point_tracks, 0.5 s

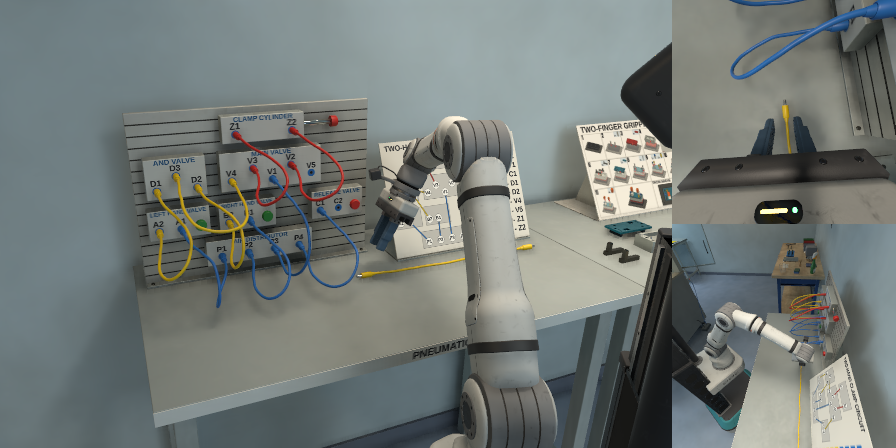R 101 44 1296, -43 89 18, -34 -34 88, 27. Base. Camera 606, 0 -93 -37
0: (400.4, 196.1, 1.275)
1: (381.7, 245.3, 1.276)
2: (373.6, 238.0, 1.317)
base: (0.000, 0.000, 0.000)

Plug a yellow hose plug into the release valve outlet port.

0: (403.6, 212.9, 1.297)
1: (378.3, 258.0, 1.288)
2: (370.3, 250.3, 1.329)
